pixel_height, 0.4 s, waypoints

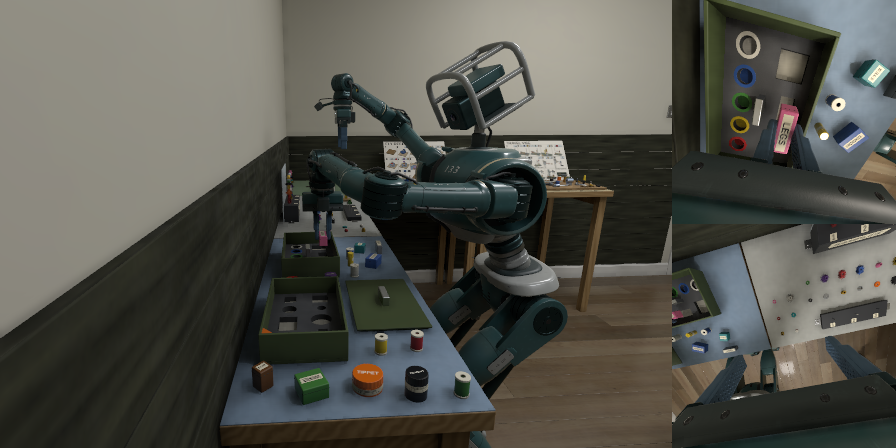R 22 81 1411, 0 100 0, -7 0 100, 110. L -39 310 1048, -1 100 0, 99 1 10, 21. Base. Camera 400, 0 26 97, 100 0 0

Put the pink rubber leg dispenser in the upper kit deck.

L322244059500500500490
